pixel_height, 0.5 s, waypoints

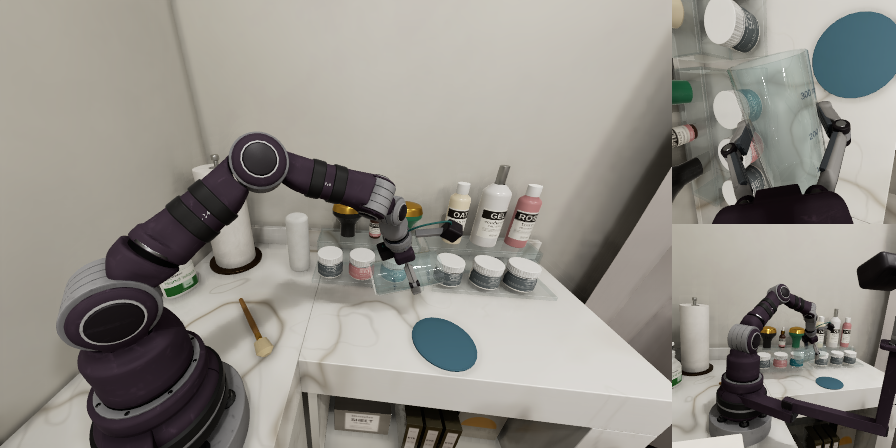R 145 294 389, 37 86 36, 14 33 -93, 66. Camera 418, 0 44 90, 100 0 0

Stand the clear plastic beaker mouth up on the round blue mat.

R431279130509497426490
